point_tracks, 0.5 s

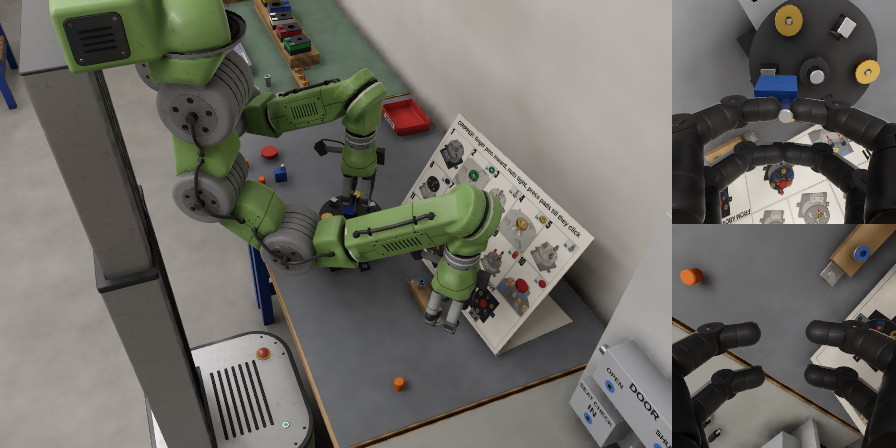R 207 163 1104, 0 72 70, 50 -61 62, 29, tips 18 -23 130, 18 23 131, -18 23 131, -18 -23 130. L 48 -53 1266, 1 71 70, 21 -69 70, 4, tips 18 11 130, 18 -10 130, -18 -6 129, -18 6 129. Base. Camera 1012, -1 -72 -70
0: (457.6, 268.9, 1.020)
1: (443.3, 321.9, 1.089)
2: (453.6, 303.1, 1.119)
3: (0.018, -0.023, 0.130)
4: (0.018, 0.023, 0.131)
5: (-0.018, 0.023, 0.131)
6: (-0.018, -0.023, 0.130)
10: (359.2, 152.2, 1.182)
11: (359.2, 194.1, 1.274)
12: (357.1, 201.7, 1.257)
13: (0.018, 0.011, 0.130)
14: (0.018, -0.010, 0.130)
15: (-0.018, -0.006, 0.129)
16: (-0.018, 0.006, 0.129)
base: (0.000, 0.000, 0.000)

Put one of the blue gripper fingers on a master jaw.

0: (457.8, 268.8, 1.020)
1: (443.5, 321.8, 1.089)
2: (453.7, 303.0, 1.119)
3: (0.018, -0.023, 0.131)
5: (-0.018, 0.023, 0.130)
6: (-0.018, -0.022, 0.131)
10: (356.7, 155.3, 1.176)
11: (356.2, 197.9, 1.267)
12: (354.8, 204.2, 1.253)
13: (0.018, -0.002, 0.122)
14: (0.018, 0.009, 0.117)
15: (-0.018, 0.011, 0.117)
16: (-0.018, -0.011, 0.118)
